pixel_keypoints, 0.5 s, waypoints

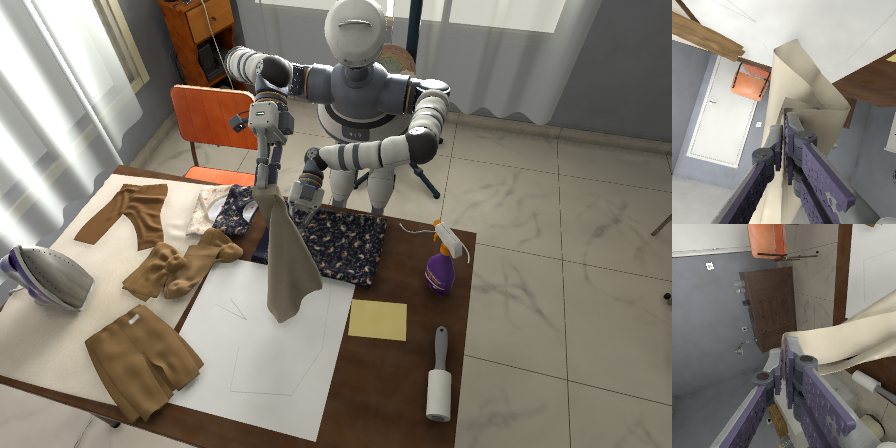R -137 -81 834, -5 97 -23, 26 23 94, 2. L -107 40 1089, -25 92 -31, 95 29 10, 2. Camera 1064, -3 -62 -78

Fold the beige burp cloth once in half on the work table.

R433349500425434503429437497 L469458500460524499453521500
